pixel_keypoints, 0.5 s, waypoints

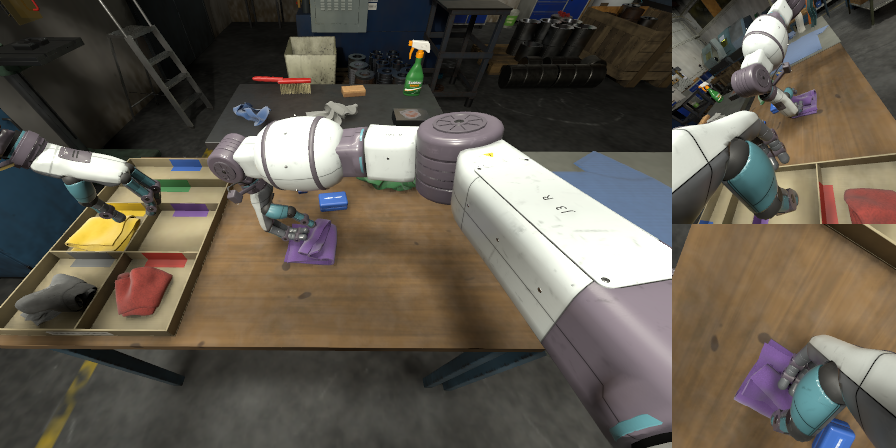R -84 13 692, 89 36 30, -45 53 71, 33, tips 21 32 153, 30 85 154, 6 85 154. L -450 -29 563, 0 63 77, -91 32 -26, 41, tips 21 -27 154, 30 -89 155, 6 -89 155. Base. Head 0 50. Camera 1410, 0 -64 -77

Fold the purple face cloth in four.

R426475485473493485463510494t500497500i500503500m500503500 Lt500500500i500500500m500500500 B500500500 E499500
